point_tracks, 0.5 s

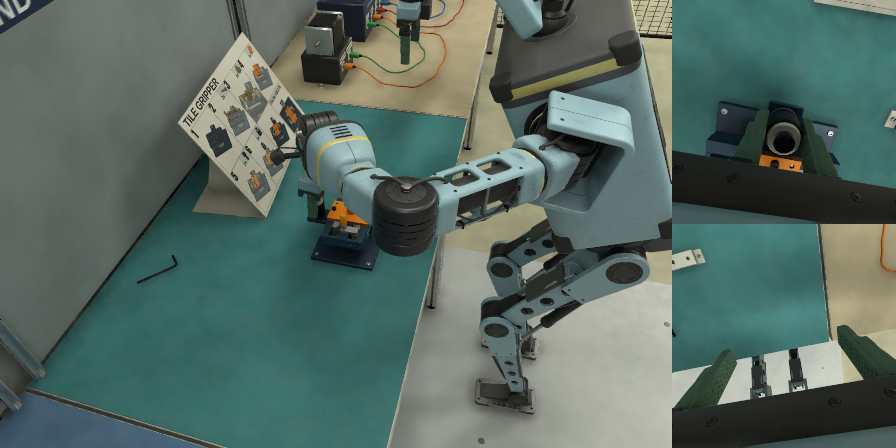R 182 -432 1301, 7 71 70, 30 -69 66, 110. L -45 -39 1183, -6 68 73, 29 -69 67, 33. Base. Camera 880, -7 -71 -70
0: (410.8, -3.1, 1.216)
1: (403.8, 59.2, 1.258)
2: (414.6, 34.2, 1.344)
10: (316.7, 164.0, 1.096)
11: (318.7, 197.4, 1.201)
12: (311.0, 213.3, 1.166)
base: (0.000, 0.000, 0.000)

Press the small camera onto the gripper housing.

0: (410.3, -3.1, 1.217)
1: (403.3, 59.2, 1.258)
2: (414.2, 34.2, 1.344)
10: (316.6, 162.3, 1.095)
11: (316.4, 200.7, 1.189)
12: (313.5, 206.7, 1.176)
